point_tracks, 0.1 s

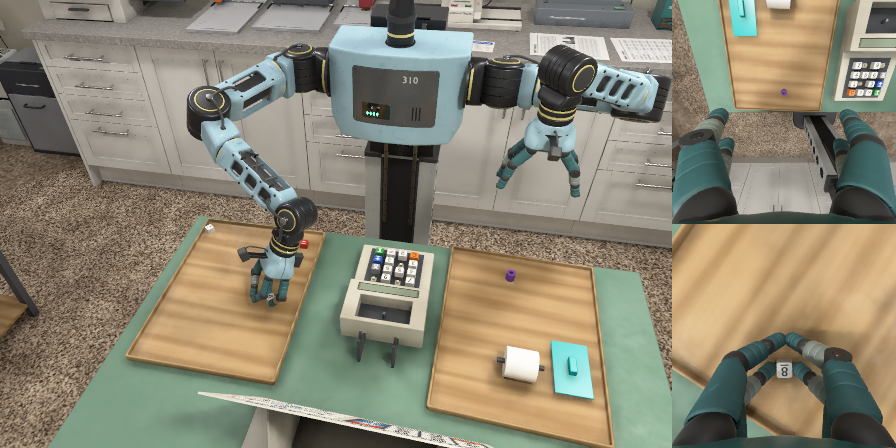R -161 158 1166, -37 79 49, -35 -61 71, 0, tips 19 -5 131, 19 9 132, -19 17 131, -19 -16 131. L 381 -81 998, 4 75 66, -97 -13 20, 112, tips 19 66 131, 19 -66 131, -19 -66 131, -19 66 131. Base. Camera 909, -4 -75 -66
0: (279.3, 253.2, 1.107)
1: (263.3, 297.8, 1.159)
2: (261.0, 291.5, 1.173)
3: (0.019, -0.005, 0.131)
4: (0.019, 0.009, 0.132)
5: (-0.019, 0.017, 0.131)
6: (-0.019, -0.016, 0.131)
10: (551.7, 124.3, 0.919)
11: (500.8, 175.9, 1.012)
12: (573.9, 183.9, 0.985)
13: (0.019, 0.066, 0.131)
14: (0.019, -0.066, 0.131)
15: (-0.019, -0.066, 0.131)
16: (-0.019, 0.066, 0.131)
base: (0.000, 0.000, 0.000)

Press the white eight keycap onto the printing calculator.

0: (279.2, 253.0, 1.106)
1: (263.2, 297.7, 1.158)
2: (260.9, 291.3, 1.173)
3: (0.019, -0.001, 0.130)
4: (0.019, 0.003, 0.129)
5: (-0.019, 0.012, 0.129)
6: (-0.019, -0.010, 0.129)
